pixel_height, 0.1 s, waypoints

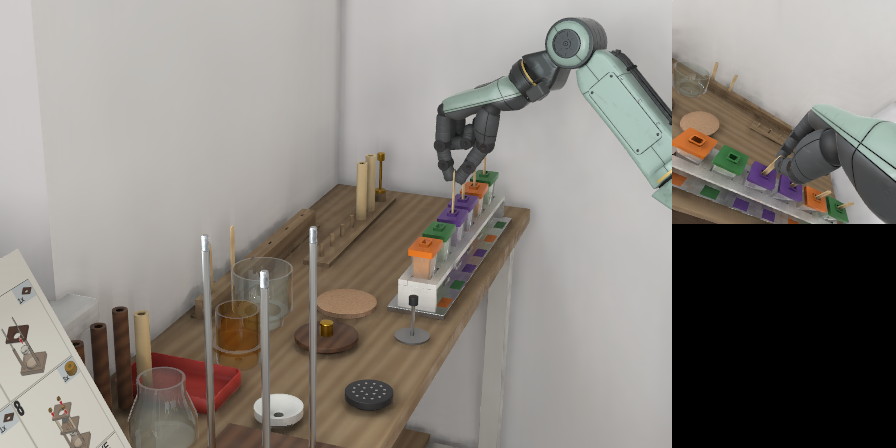R 187 521 1602, -16 99 4, -88 -16 45, 0, tips 19 49 148, 22 65 149, 8 54 76, -14 52 68. Base. Camera 681, 0 35 94, 100 -1 0

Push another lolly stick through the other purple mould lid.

R455175154500500500501t503512495i502488496m500500500r500499501 B500500500
